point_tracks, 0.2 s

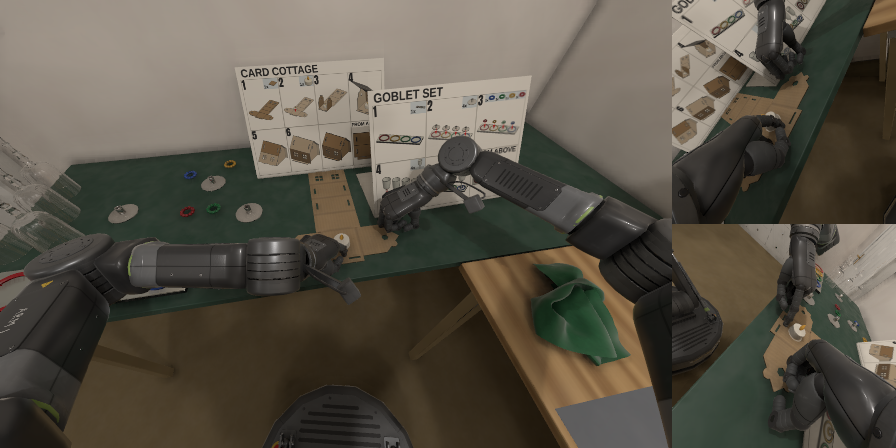R 143 21 582, 1 64 76, -99 13 -11, 6, tips 16 17 106, 20 33 78, 6 44 75, -10 40 66, -21 39 59. L -20 109 515, 2 63 77, -43 70 -57, 0, tips 33 -78 94, 29 -110 121, 5 -40 64, -9 -37 59, -22 -38 55. Base. Head 3 40. Camera 474, -1 -64 -77
0: (403.0, 196.2, 0.490)
1: (397.5, 230.7, 0.583)
2: (387.5, 232.2, 0.580)
3: (0.016, 0.017, 0.106)
4: (0.020, 0.033, 0.078)
5: (0.006, 0.044, 0.075)
6: (-0.010, 0.040, 0.066)
7: (-0.021, 0.039, 0.059)
10: (322.7, 241.2, 0.422)
11: (323.8, 276.2, 0.510)
12: (327.9, 268.7, 0.521)
13: (0.033, -0.078, 0.094)
14: (0.029, -0.110, 0.121)
15: (0.005, -0.040, 0.064)
16: (-0.009, -0.037, 0.059)
17: (-0.022, -0.038, 0.055)
base: (0.000, 0.000, 0.000)
head: (0.053, 0.699)

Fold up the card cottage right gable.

0: (401.4, 200.4, 0.499)
1: (396.2, 233.7, 0.592)
2: (386.5, 235.1, 0.590)
4: (0.020, 0.033, 0.079)
6: (-0.010, 0.041, 0.066)
10: (323.2, 241.4, 0.425)
11: (323.7, 276.7, 0.511)
12: (327.7, 269.3, 0.523)
14: (0.029, -0.108, 0.122)
16: (-0.010, -0.037, 0.059)
17: (-0.022, -0.037, 0.054)
